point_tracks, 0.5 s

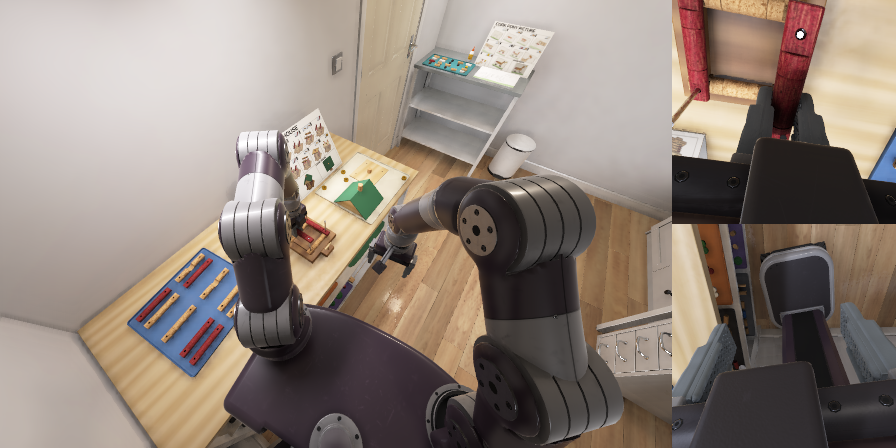R 151 119 698, 0 58 82, 90 36 -26, 94. L -150 26 916, 0 58 82, -59 66 -47, 21. Base. Head 26 55. Camera 889, 0 -58 -82
0: (395.6, 242.7, 0.600)
1: (368.8, 256.1, 0.713)
2: (406.2, 271.9, 0.684)
10: (290.9, 210.3, 0.818)
11: (292.0, 233.5, 0.907)
12: (299.2, 226.2, 0.926)
base: (0.000, 0.000, 0.000)
head: (0.458, 0.954)

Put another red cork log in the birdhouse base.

0: (395.6, 242.7, 0.601)
1: (368.8, 256.0, 0.713)
2: (406.2, 271.8, 0.684)
10: (293.6, 220.1, 0.867)
11: (294.7, 240.9, 0.956)
12: (300.9, 234.5, 0.974)
